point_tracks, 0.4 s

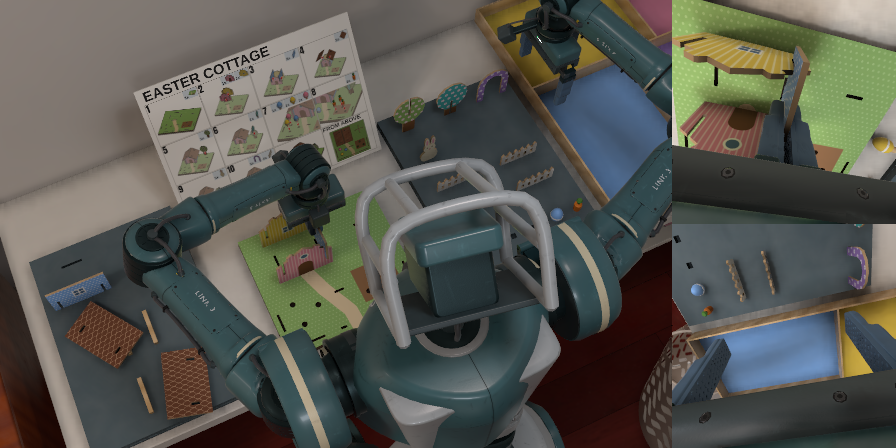R 370 -270 1680, 4 47 88, -41 -79 45, 110. L -39 5 1728, 4 47 88, 91 -38 16, 3. Base. Camera 1614, -4 -47 -88
0: (552.6, 28.6, 1.574)
1: (560.4, 99.2, 1.651)
2: (523.4, 46.8, 1.709)
10: (309.6, 193.0, 1.623)
11: (319.4, 223.2, 1.730)
12: (307.9, 228.0, 1.726)
base: (0.000, 0.000, 0.000)

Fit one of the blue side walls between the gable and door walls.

0: (552.7, 28.6, 1.575)
1: (560.4, 99.3, 1.651)
2: (523.5, 46.9, 1.709)
10: (311.2, 197.7, 1.628)
11: (320.2, 227.7, 1.736)
12: (310.1, 231.9, 1.732)
